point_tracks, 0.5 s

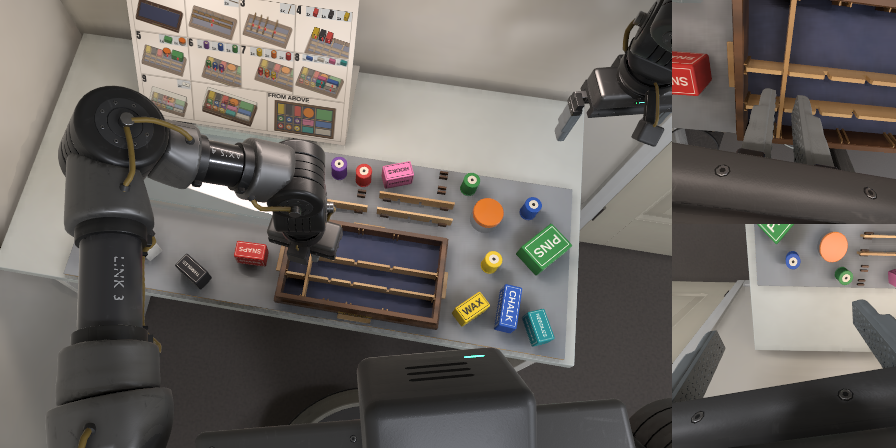R 380 -136 882, 1 36 93, -100 8 -2, 110. L -48 50 1078, 1 35 94, 96 27 -12, 16. Base. Camera 1113, -1 -35 -93
0: (640.8, 78.6, 0.770)
1: (648.2, 123.7, 0.883)
2: (557.5, 130.4, 0.881)
10: (303.3, 227.6, 0.966)
11: (317.4, 254.4, 1.076)
12: (297.7, 248.8, 1.081)
base: (0.000, 0.000, 0.000)

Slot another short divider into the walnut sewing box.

0: (640.9, 78.6, 0.770)
1: (648.2, 123.7, 0.883)
2: (557.6, 130.4, 0.881)
10: (307.5, 209.5, 0.976)
11: (319.4, 241.1, 1.084)
12: (303.1, 229.7, 1.092)
